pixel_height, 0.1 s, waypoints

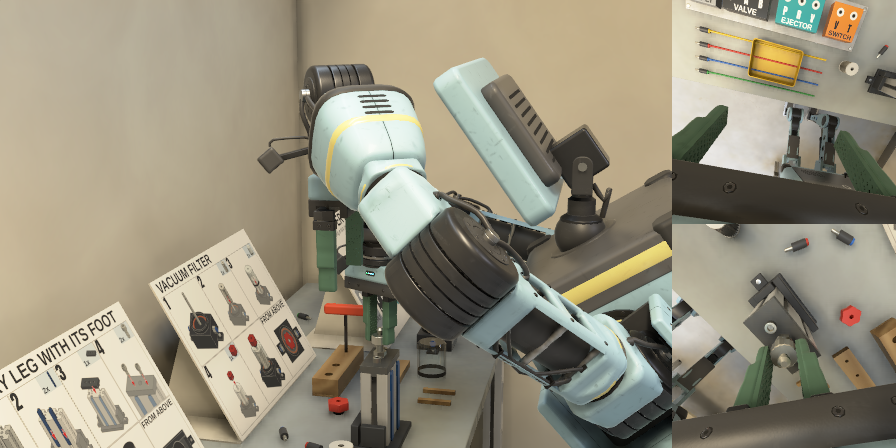R 62 498 1470, -1 100 0, -75 -1 66, 25. L 2 294 1118, 0 100 0, 27 0 96, 110. Base. Camera 679, 0 21 98, 100 2 0

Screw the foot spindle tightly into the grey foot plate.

R379333181500557500475 L340267385500500500500 B500500500
